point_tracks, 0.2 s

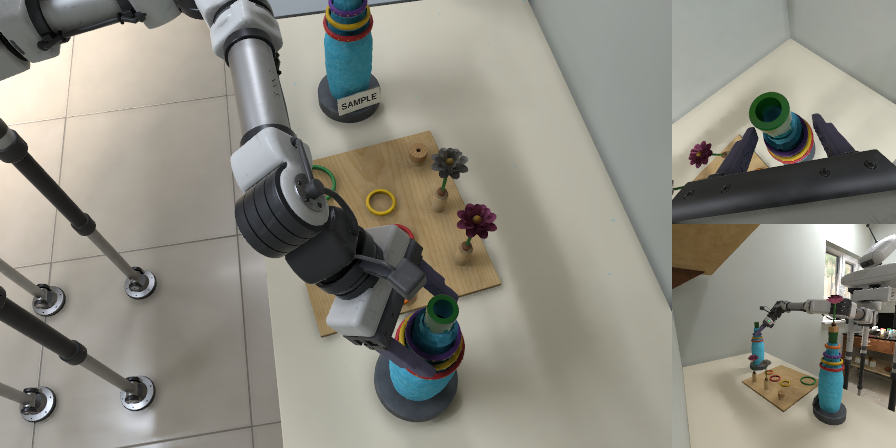R 104 114 599, 68 56 48, -37 82 -43, 76. Camera 817, -3 -48 -88
0: (358.7, 271.3, 0.541)
1: (445.2, 290.0, 0.620)
2: (418.8, 371.0, 0.578)

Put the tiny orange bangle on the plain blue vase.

0: (354.0, 269.9, 0.542)
1: (441.0, 288.7, 0.620)
2: (414.4, 369.6, 0.578)
